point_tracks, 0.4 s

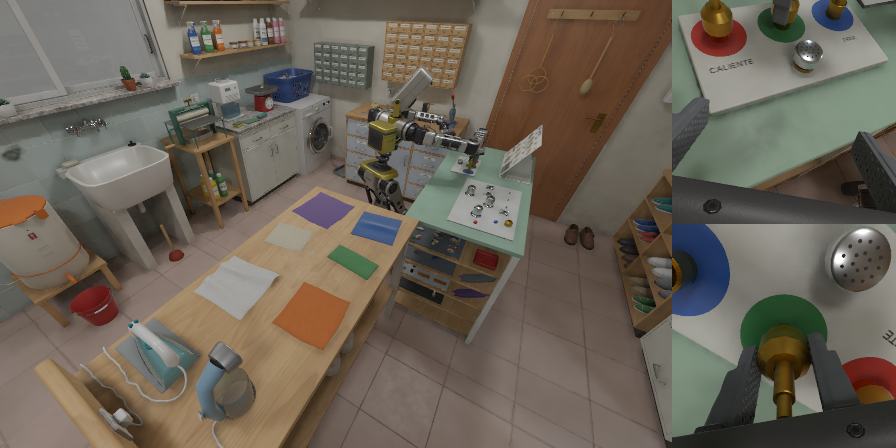R 974 -444 1998, -1 78 63, -31 -60 74, 37. L 867 -598 2104, 33 93 -15, -90 27 -34, 110. Base. Camera 1797, 1 -78 -63
0: (476.9, 144.8, 1.922)
1: (474.1, 162.5, 1.977)
2: (468.9, 159.1, 2.019)
10: (444.1, 129.4, 2.122)
11: (443.7, 145.0, 2.082)
12: (456.9, 142.0, 2.126)
base: (0.000, 0.000, 0.000)

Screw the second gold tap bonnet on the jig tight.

0: (477.1, 144.8, 1.922)
1: (472.1, 162.5, 1.978)
2: (471.1, 159.2, 2.017)
